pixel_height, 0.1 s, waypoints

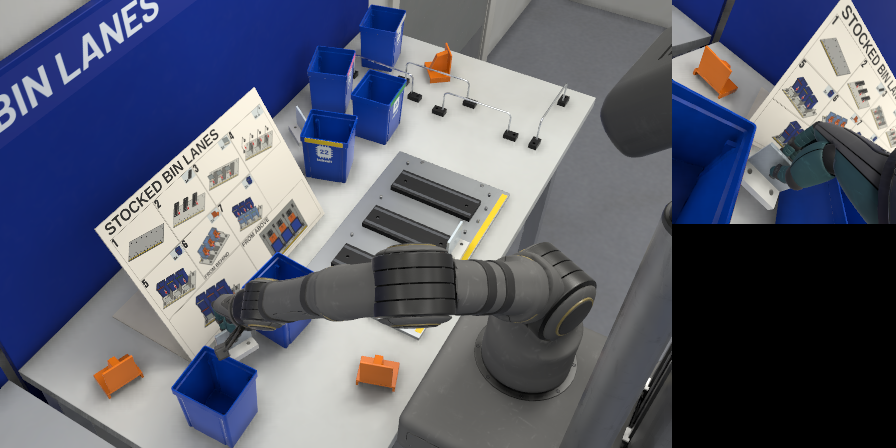R -182 1078 738, 0 100 0, -60 0 80, 0, tips 13 34 104, 18 45 105, 6 46 105. Base. Camera 1159, -1 74 68, 100 1 0

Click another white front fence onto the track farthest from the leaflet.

R230316122500501500501t504529484i498480489m498490494 B500501500
